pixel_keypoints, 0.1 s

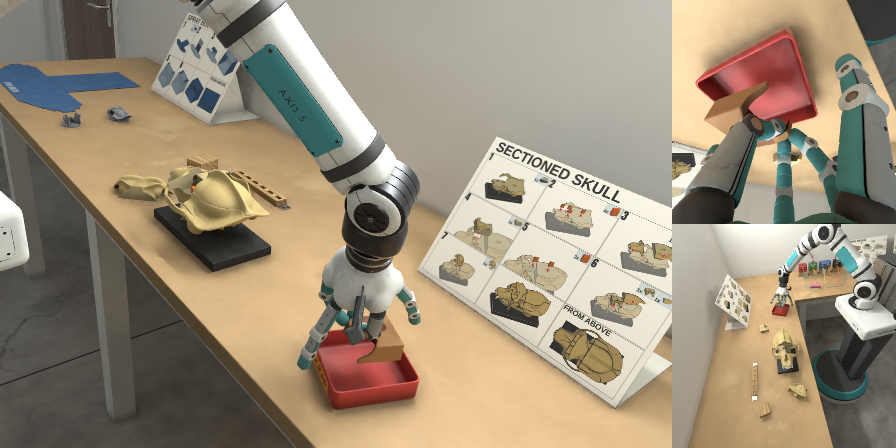R 23 141 807, -11 68 72, -46 -68 57, 9, tips 0 -11 146, 90 -29 145, 8 10 145, -8 11 146, -89 -29 145. Base. Camera 1461, 11 -88 -46

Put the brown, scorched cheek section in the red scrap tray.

R529574503520659506513642500t502517489i500500500m495484490r500493497l500500500 B500500500
